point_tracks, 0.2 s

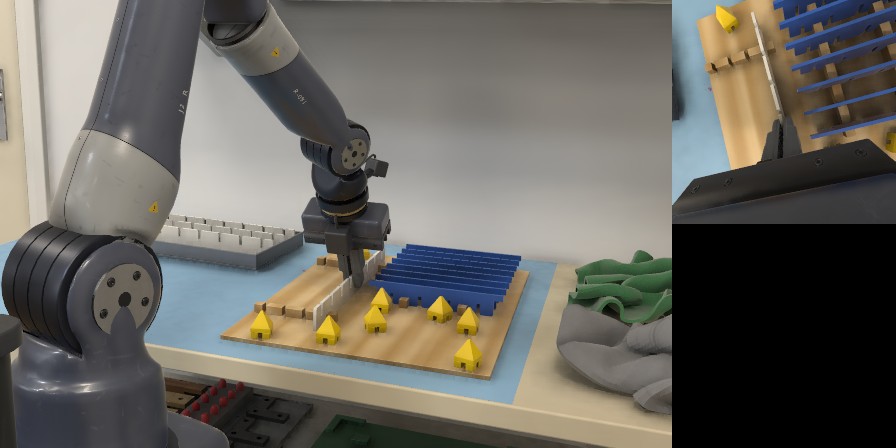R 25 75 1143, 12 79 60, 95 10 -31, 3. Base. Camera 1171, 2 -97 -23
0: (343.4, 208.2, 1.071)
1: (344.9, 274.8, 1.147)
2: (360.4, 276.7, 1.140)
base: (0.000, 0.000, 0.000)

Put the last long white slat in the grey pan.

0: (343.4, 207.4, 1.071)
1: (345.9, 274.1, 1.147)
2: (359.4, 275.8, 1.140)
